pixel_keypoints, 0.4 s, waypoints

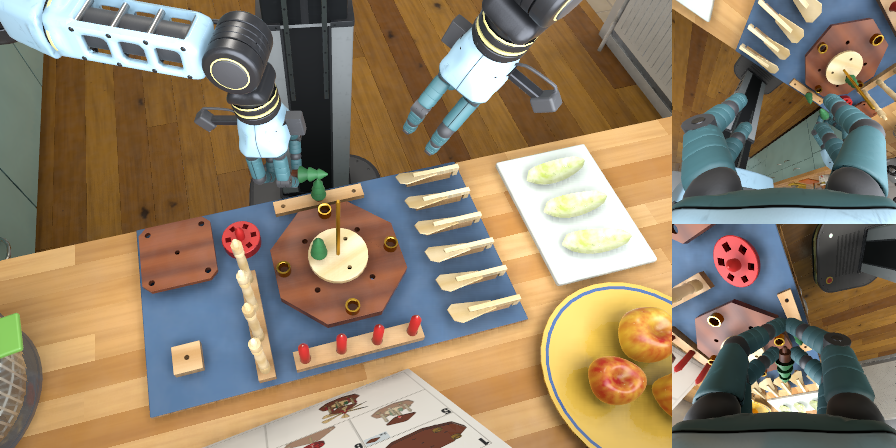R -79 -75 764, 13 52 84, 12 -85 51, 0, tips 19 -4 131, 19 8 131, -19 14 131, -19 -12 131. L 135 -140 645, -21 34 92, -63 67 -39, 79, tips 19 49 132, 19 -47 132, -19 -46 132, -19 47 132. Base. Camera 738, 0 -51 -86

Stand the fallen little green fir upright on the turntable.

R415339496455430486458413486t500507497i500489495m500487495r500513495 L650245509585371506604298501t500493499i500507499m500507499r500493499
